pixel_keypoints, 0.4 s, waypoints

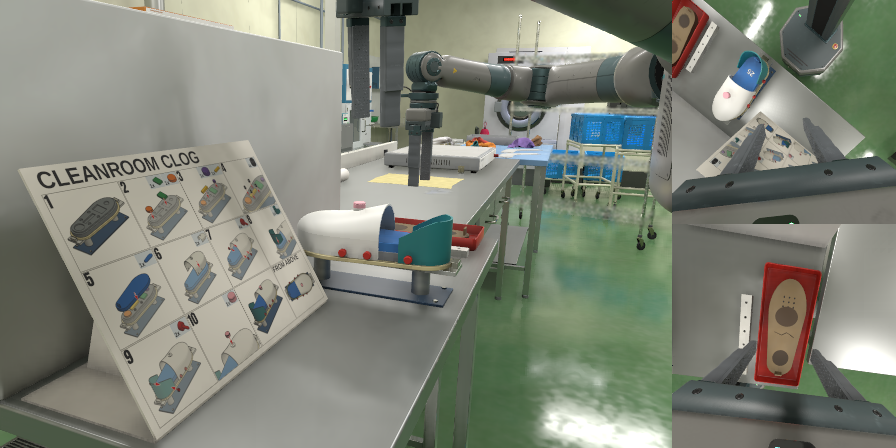R 203 -111 1302, -1 97 23, 39 -21 90, 102. L 51 -147 707, 3 94 35, 42 31 -86, 70. Base. Camera 339, 1 -97 -23

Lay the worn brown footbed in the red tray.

R584338495576417494589409495 L537188500 B500500500
